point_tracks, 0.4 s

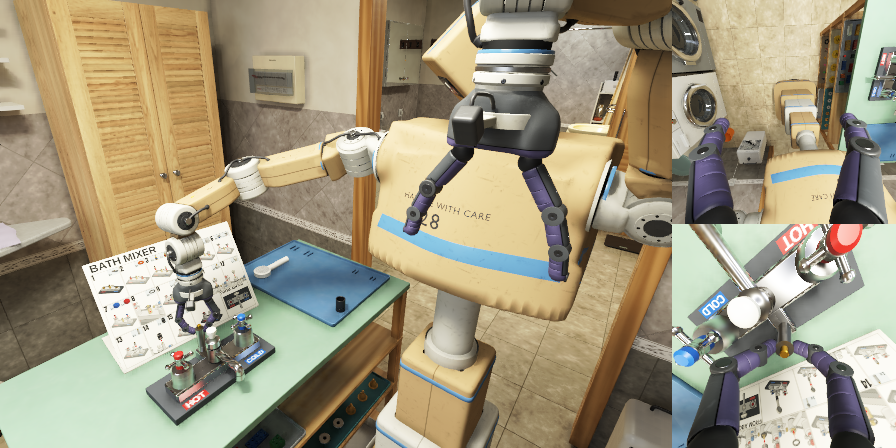R -352 270 956, 0 91 41, -97 10 -23, 14, tips 0 -15 145, 0 16 146. L 145 19 376, -2 92 39, -78 -26 57, 126, tips 0 75 146, 0 -74 147. Base. Camera 759, 1 -91 -40
0: (191.6, 288.3, 0.907)
1: (205.7, 326.3, 0.960)
2: (191.7, 328.4, 0.952)
3: (0.000, -0.015, 0.145)
4: (0.000, 0.016, 0.146)
10: (500.6, 120.2, 0.328)
11: (412.6, 222.7, 0.417)
12: (557.8, 265.2, 0.334)
13: (0.000, 0.075, 0.146)
14: (0.000, -0.074, 0.147)
base: (0.000, 0.000, 0.000)

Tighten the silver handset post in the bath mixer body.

0: (191.7, 288.2, 0.907)
1: (206.9, 325.6, 0.962)
2: (190.8, 328.9, 0.950)
3: (0.000, -0.019, 0.145)
4: (0.000, 0.019, 0.146)
10: (500.2, 120.2, 0.328)
11: (412.3, 222.7, 0.417)
12: (557.4, 265.1, 0.334)
